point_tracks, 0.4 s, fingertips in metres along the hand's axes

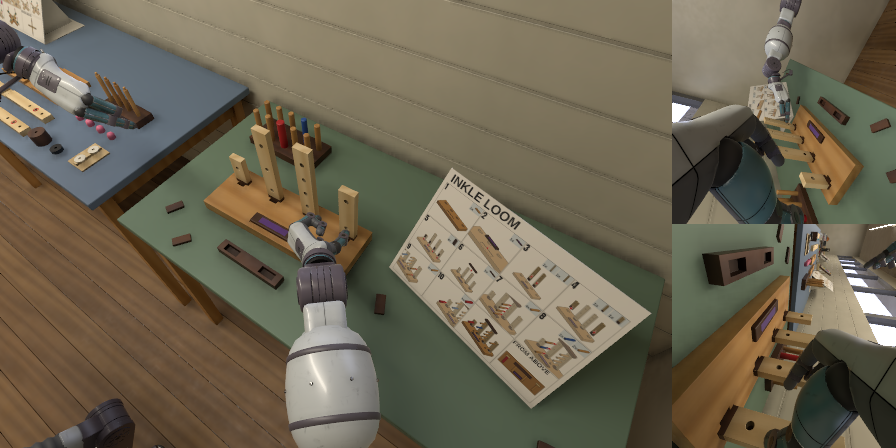R -16 8 905, 50 -33 80, -83 -44 34, 37, tips 21 19 153, 21 98 155, 9 54 92. L -504 -247 884, 46 17 87, -74 -46 48, 37, tips 21 -19 153, 21 -97 155, 9 -54 93. Base. Camera 1637, -3 -59 -81
0: (299.3, 245.5, 0.808)
1: (338.2, 231.9, 0.895)
2: (318.5, 221.2, 0.914)
3 thumb: (0.021, 0.019, 0.153)
4 index: (0.021, 0.098, 0.155)
5 middle: (0.009, 0.054, 0.092)
10: (61.7, 92.9, 0.779)
11: (112.4, 112.9, 0.898)
12: (123.7, 120.9, 0.870)
13 thumb: (0.021, -0.019, 0.153)
14 index: (0.021, -0.097, 0.155)
15 middle: (0.009, -0.054, 0.093)
base: (0.000, 0.000, 0.000)

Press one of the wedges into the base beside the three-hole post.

0: (269.0, 230.3, 0.802)
1: (307.0, 232.4, 0.901)
2: (289.3, 219.1, 0.919)
4 index: (0.021, 0.097, 0.155)
10: (62.0, 92.9, 0.780)
11: (112.5, 112.9, 0.899)
12: (123.9, 120.9, 0.871)
